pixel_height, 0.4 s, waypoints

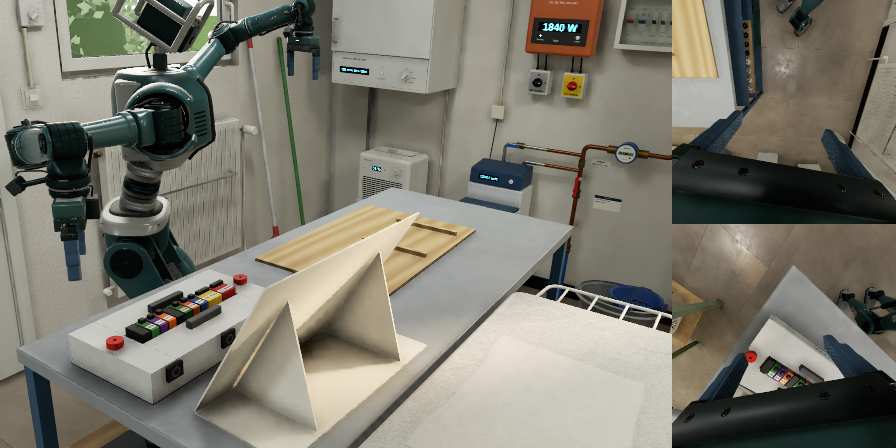R -432 439 993, 0 100 -1, -30 1 95, 105. L -102 233 2099, 0 100 0, -70 0 72, 110. Base. Camera 624, 1 34 94, 100 -4 0

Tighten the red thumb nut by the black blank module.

R067245203500500500505 L302073392 B500500500
